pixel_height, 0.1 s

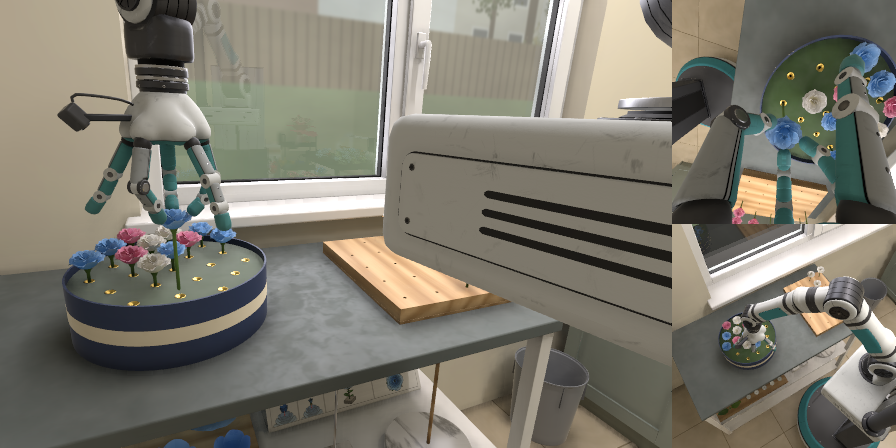R -215 133 509, -1 100 1, 22 -1 98, 39, tips 0 -27 146, 96 -31 143, 17 22 146, -16 22 146, -90 -29 145. Base. Camera 347, 1 28 96, 100 -3 0

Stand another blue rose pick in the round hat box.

R173212208501500499484t500504498i504499497m496496498r503498499l500500500
